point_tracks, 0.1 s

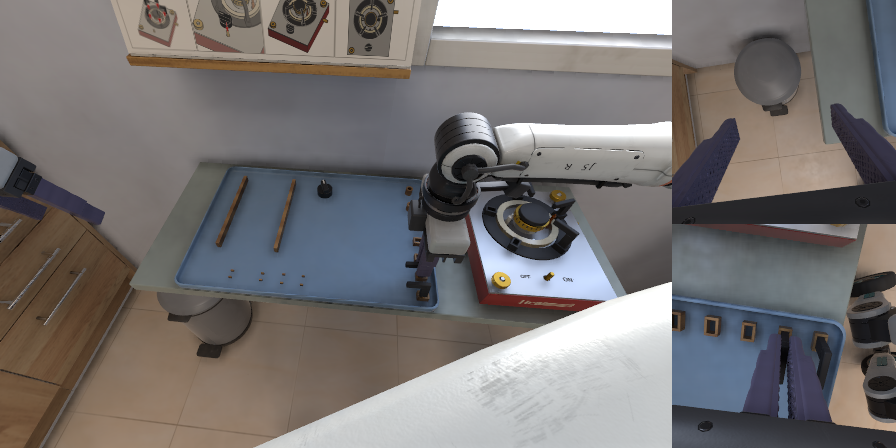R 159 76 536, 5 62 78, -9 78 -61, 8. L -447 -18 489, 3 35 94, 99 8 -6, 93. Base. Head -20 52. Camera 518, 0 -62 -79
0: (437.2, 224.0, 0.442)
1: (422.2, 258.5, 0.545)
2: (423.5, 271.9, 0.528)
10: (-20.4, 176.4, 0.377)
11: (96.2, 215.0, 0.486)
12: (31.5, 209.7, 0.493)
base: (0.000, 0.000, 0.000)
head: (-0.350, 0.906)

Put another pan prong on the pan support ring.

0: (437.3, 224.0, 0.442)
1: (422.3, 259.1, 0.544)
2: (423.5, 271.1, 0.529)
head: (-0.349, 0.904)
